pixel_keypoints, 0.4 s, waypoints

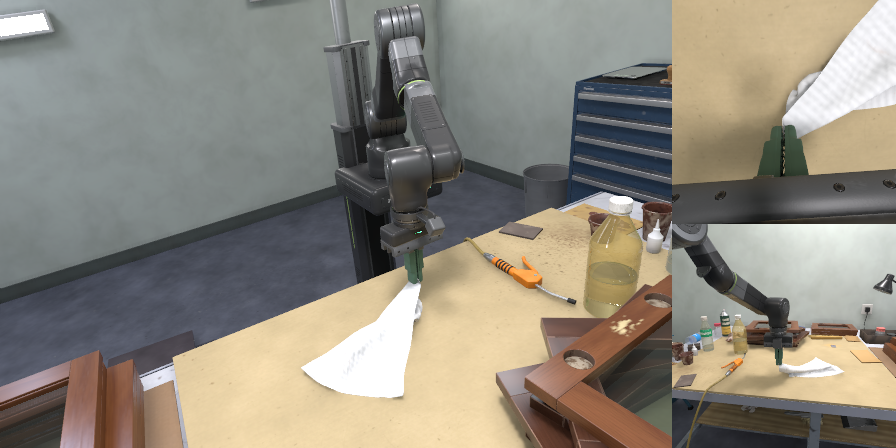R 157 103 883, 15 89 42, -88 31 -35, 2. Camera 1356, -15 -89 -42

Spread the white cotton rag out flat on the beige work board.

R613499470619580469612583474
